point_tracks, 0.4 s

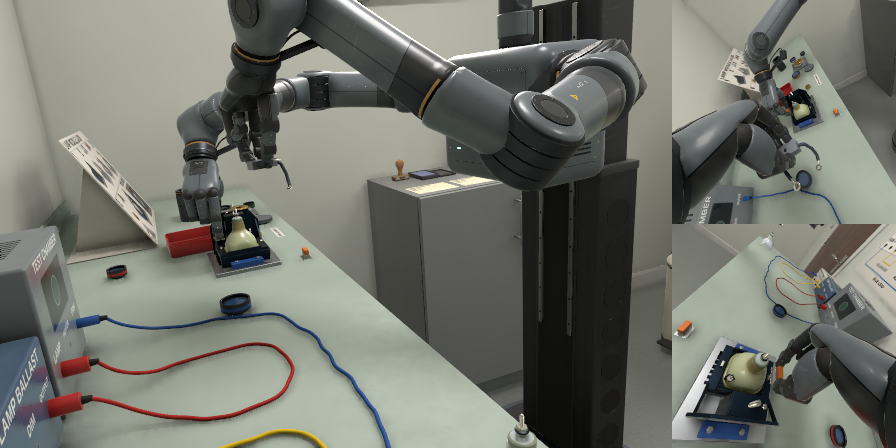R -230 10 981, 10 96 27, 7 26 -96, 6, tips 15 29 123, 25 61 125, 6 44 64, -13 41 57. L -110 -99 761, 11 96 26, 57 16 -81, 15, tips 17 -31 123, 25 -62 125, 6 -62 124, -14 -43 56. Base. Camera 322, -10 -96 -26
0: (204.0, 166.3, 0.949)
1: (215.6, 226.5, 0.994)
2: (213.5, 230.2, 0.969)
3: (0.015, 0.029, 0.123)
4: (0.025, 0.061, 0.125)
5: (0.006, 0.044, 0.064)
6: (-0.013, 0.041, 0.057)
10: (248.6, 71.9, 0.730)
11: (266.2, 156.5, 0.747)
12: (255.7, 155.3, 0.775)
13: (0.017, -0.031, 0.123)
14: (0.025, -0.062, 0.125)
15: (0.006, -0.062, 0.124)
16: (-0.014, -0.043, 0.056)
base: (0.000, 0.000, 0.000)

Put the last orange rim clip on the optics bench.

0: (203.5, 162.3, 0.947)
1: (215.0, 223.2, 0.989)
2: (213.3, 226.0, 0.969)
3: (0.020, 0.039, 0.121)
4: (0.024, 0.049, 0.121)
5: (0.006, 0.045, 0.063)
6: (-0.013, 0.043, 0.056)
10: (248.7, 71.9, 0.729)
11: (264.1, 156.2, 0.752)
12: (257.8, 155.5, 0.769)
13: (0.019, -0.050, 0.117)
14: (0.024, -0.050, 0.121)
15: (0.006, -0.055, 0.121)
16: (-0.013, -0.043, 0.056)
